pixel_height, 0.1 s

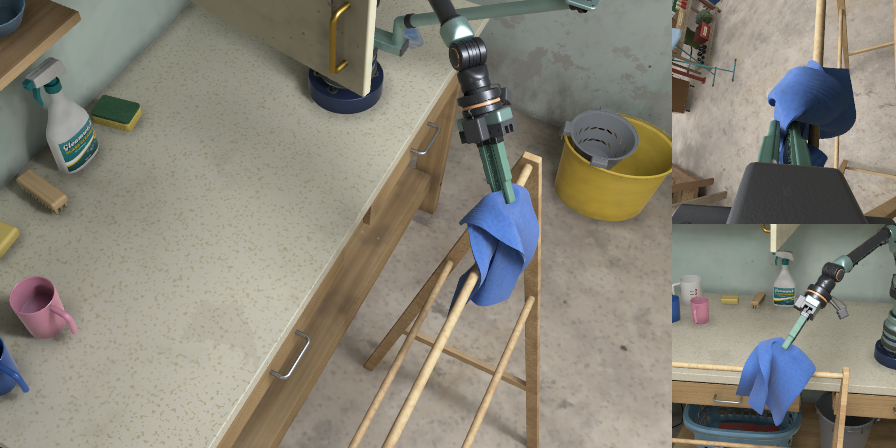R 289 970 775, 28 67 -68, -68 65 35, 8. Camera 1290, 2 80 59, 100 -2 0

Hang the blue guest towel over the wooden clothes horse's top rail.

R485198299493505495497
